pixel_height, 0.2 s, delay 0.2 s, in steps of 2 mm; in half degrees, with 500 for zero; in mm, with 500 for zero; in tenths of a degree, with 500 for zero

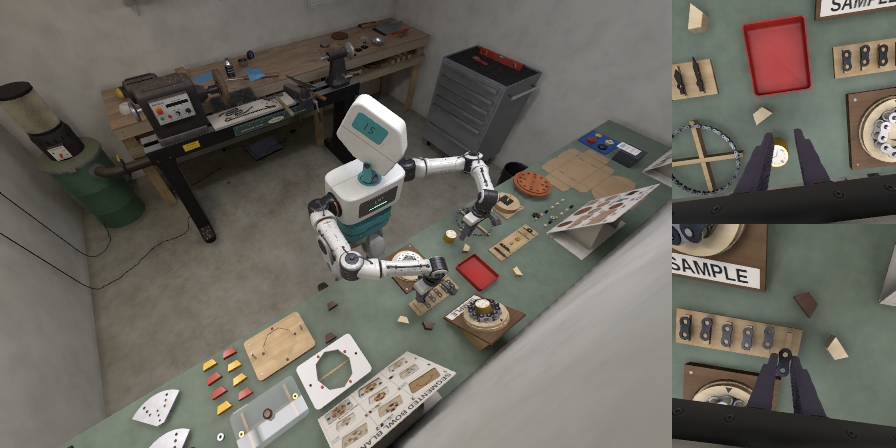R 347 1146 496, 0 100 0, -82 0 -57, 20. L 589 1088 772, -1 100 0, -84 0 -55, 32. Base. Camera 2095, -1 79 61, 100 1 0

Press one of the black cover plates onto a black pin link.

R415284478500490500480 L464235503500500500500 B500500500
